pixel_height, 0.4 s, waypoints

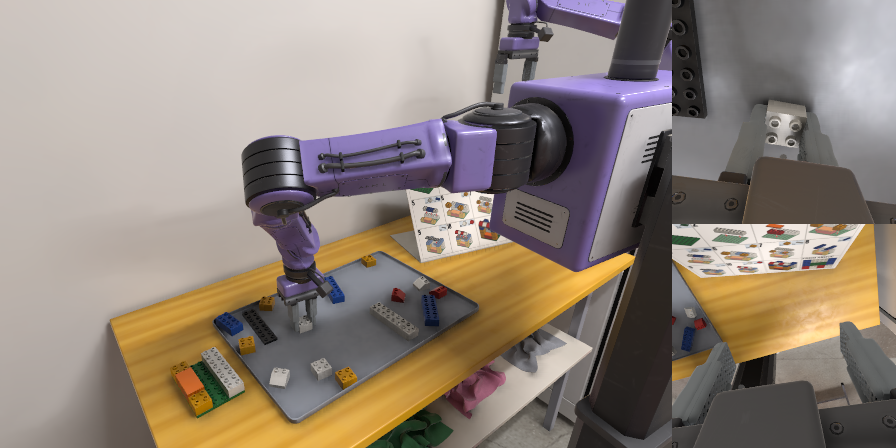R 471 165 1189, 0 100 0, 88 0 47, 94. L -85 617 787, 0 100 0, 88 0 48, 31. Base. Camera 640, -1 43 90, 100 2 0

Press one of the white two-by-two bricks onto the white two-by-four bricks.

R511086474500500500500 L300313044500500500490
